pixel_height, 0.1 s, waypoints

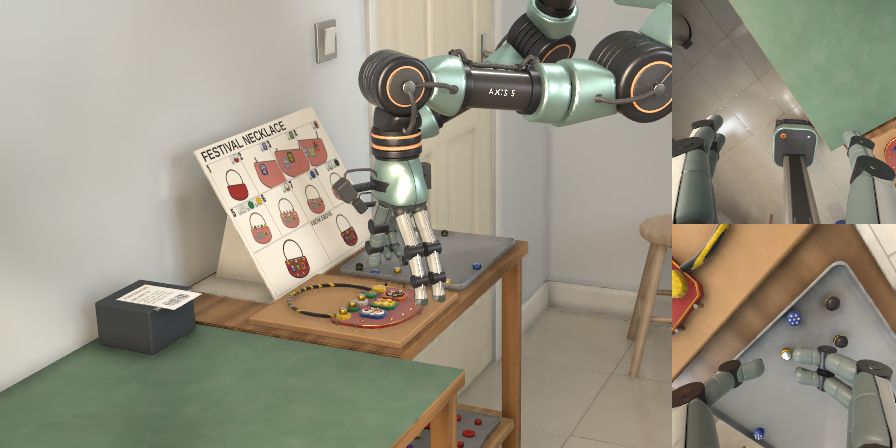R 85 671 1961, 0 100 0, -37 0 93, 27, tips 0 -28 129, 12 17 131, -12 17 131. L 59 456 1286, 0 100 0, -41 0 91, 126, tips 0 75 145, 12 -74 147, -12 -74 147. Base. Camera 699, -1 29 96, 100 4 0

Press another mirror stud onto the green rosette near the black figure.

R397260028501500500489t500510500i500499500m500498500 L400272243500500500500 B500500500
